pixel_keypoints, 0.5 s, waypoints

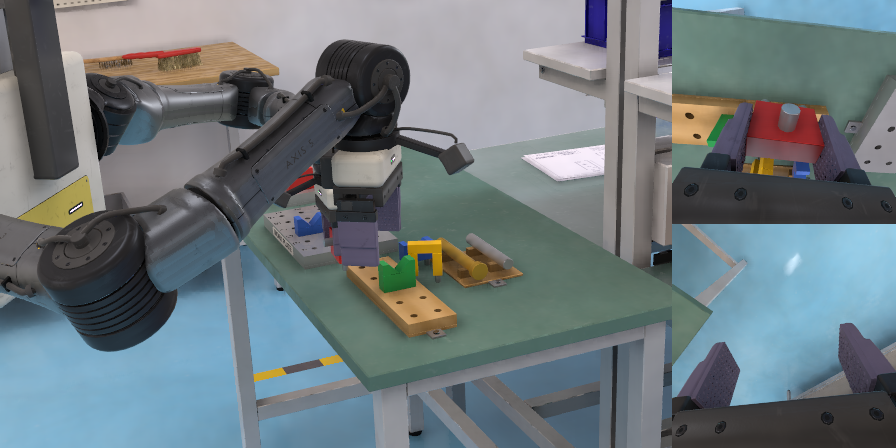R 39 13 1120, 7 94 34, -27 34 -90, 94. L 7 27 1711, 7 94 34, -25 -31 92, 56. Base. Camera 699, -7 -94 -34

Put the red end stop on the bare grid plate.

R528356500 L491403530502495525490514533 B500500500
